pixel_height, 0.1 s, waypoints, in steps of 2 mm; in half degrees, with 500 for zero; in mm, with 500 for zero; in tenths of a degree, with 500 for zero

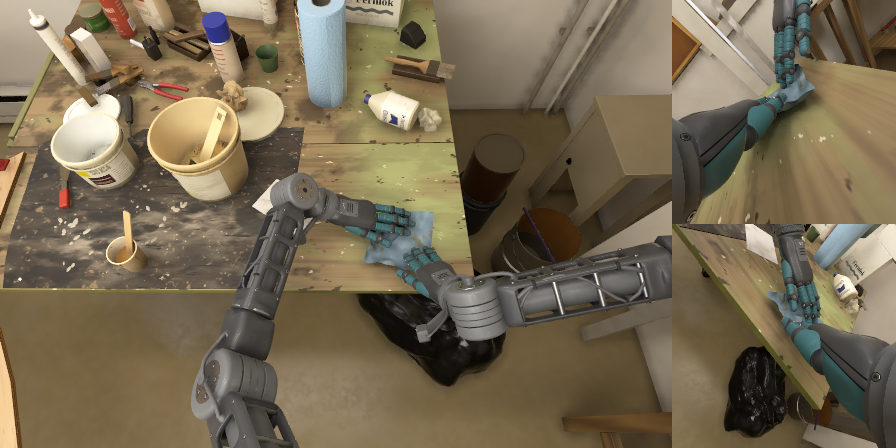R 161 779 227, 12 99 -11, -30 14 94, 30, tips 55 104 75, 27 144 97, 5 153 102, -17 145 97. L 38 819 395, 20 97 10, -98 19 7, 29, tips 56 -104 74, 27 -143 97, 4 -153 102, -17 -145 97. Base. Camera 1587, -3 89 46, 100 4 0

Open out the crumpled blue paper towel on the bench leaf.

R432309398500500500499t500500499i500499501m500500500r500500500 L360239373498499513485t500500500i499519516m502527521r500500500 B500500500
